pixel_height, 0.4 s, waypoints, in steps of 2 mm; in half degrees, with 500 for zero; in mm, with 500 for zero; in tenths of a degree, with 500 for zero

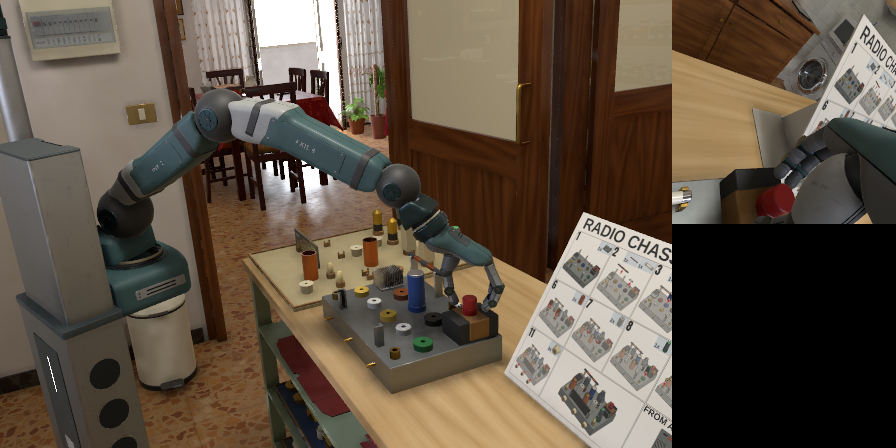R 196 487 982, 1 100 -1, 92 -1 -39, 40, tips 16 19 124, 21 74 125, 4 75 125. Base. Camera 1422, -3 32 95, 100 8 0

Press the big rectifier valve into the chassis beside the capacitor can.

R469287478500500500525t500487501i500513501m500513500 B500500500
